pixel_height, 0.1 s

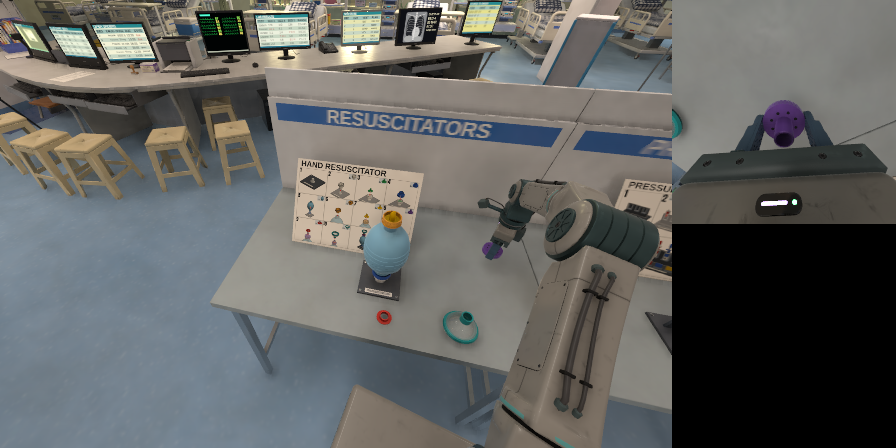R 505 652 557, 0 100 0, 62 0 79, 55. Base. Camera 735, 0 70 72, 100 0 0

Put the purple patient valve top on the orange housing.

R483241118500478500489 B500500500
